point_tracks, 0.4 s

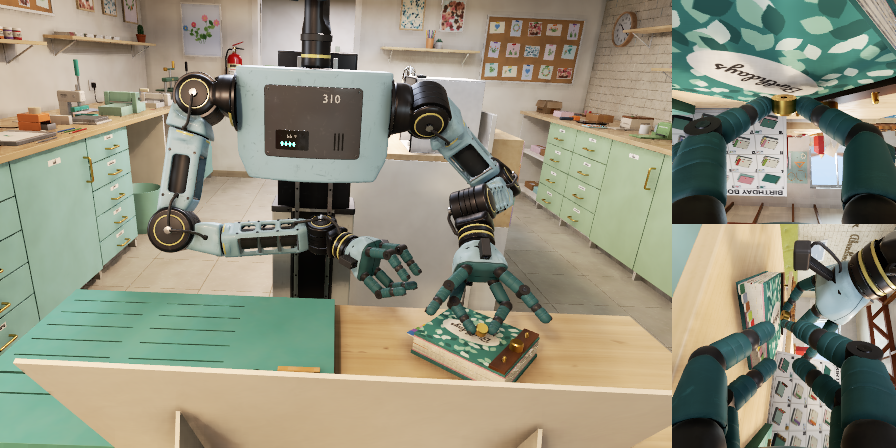R 129 103 841, 72 37 -59, 14 -91 -39, 13, tips 18 -14 131, 19 15 131, -19 15 131, -19 -14 131. L 231 152 712, -7 84 -54, 100 6 -4, 16, tips 19 16 131, 19 -16 131, -19 -86 120, -19 86 120. Base. Camera 441, 4 -94 -33
0: (356.7, 252.4, 0.912)
1: (403.8, 286.9, 0.848)
2: (407.5, 271.2, 0.835)
3: (0.018, -0.014, 0.131)
4: (0.019, 0.015, 0.131)
5: (-0.019, 0.015, 0.131)
6: (-0.019, -0.014, 0.131)
10: (476.8, 253.1, 0.776)
11: (495.7, 321.7, 0.711)
12: (471.9, 320.1, 0.713)
13: (0.019, 0.016, 0.131)
14: (0.019, -0.016, 0.131)
15: (-0.019, -0.086, 0.120)
16: (-0.019, 0.086, 0.120)
base: (0.000, 0.000, 0.000)

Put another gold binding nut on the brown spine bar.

0: (356.6, 252.4, 0.912)
1: (403.8, 286.8, 0.848)
2: (407.5, 271.2, 0.835)
3: (0.018, -0.015, 0.131)
5: (-0.019, 0.015, 0.132)
6: (-0.019, -0.015, 0.131)
10: (476.2, 255.7, 0.777)
11: (494.3, 324.4, 0.712)
12: (472.0, 322.9, 0.714)
14: (0.019, -0.015, 0.131)
15: (-0.019, -0.085, 0.120)
